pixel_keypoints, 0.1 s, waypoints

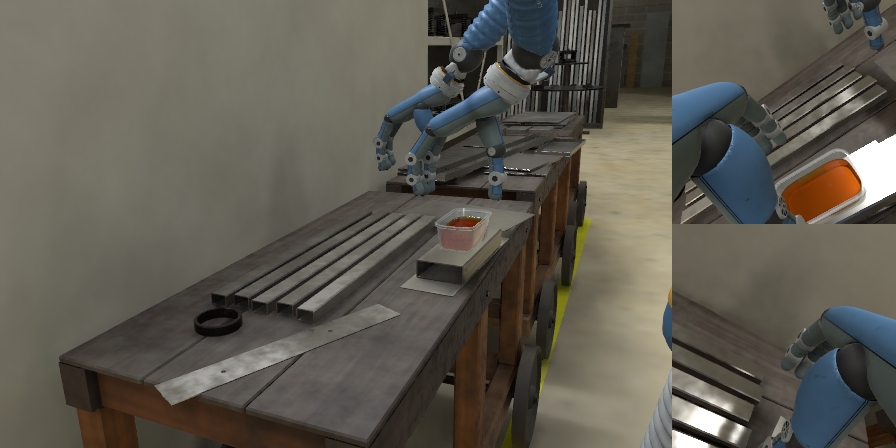R 192 -164 1583, 1 97 25, -86 -12 50, 113, tips 26 5 198, 37 144 200, 7 144 200, -22 144 194. L 262 -81 1237, 3 96 29, 86 12 -50, 122, tips 26 -1 198, 37 -148 200, 7 -149 200, -22 -149 194. Camera 1167, -4 -96 -27

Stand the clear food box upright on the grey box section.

R571341500593411499546406501t500500500i500500500m499500500r500500500 L616336461647428462584421461t500500500i500500500m500500500r500500500
